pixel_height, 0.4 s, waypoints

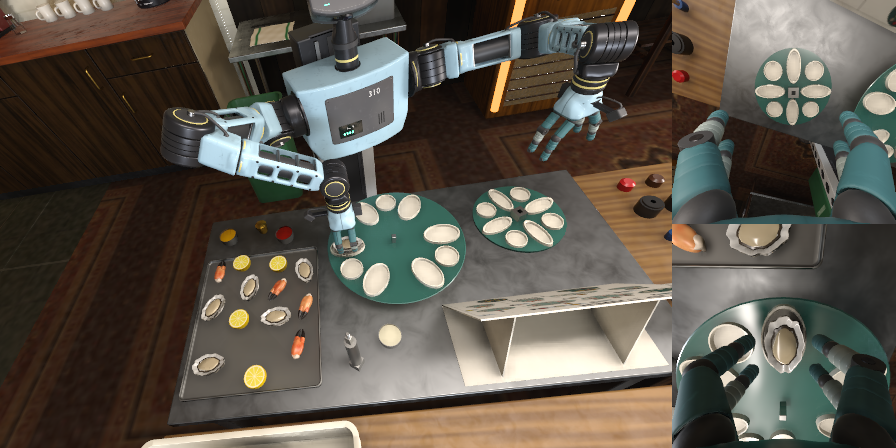R -81 722 545, 1 100 0, -8 0 100, 58, tips 19 -37 130, 19 37 131, -19 37 131, -19 -37 131. L 451 551 641, 0 100 0, -92 0 -39, 112, tips 19 66 131, 19 -66 131, -19 -66 131, -19 66 131. Base. Camera 824, -12 77 63, 99 15 0

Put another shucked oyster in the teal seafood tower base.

R344231126500500500502t500499500i500501500m500501500r500499500 L561140272 B500500500
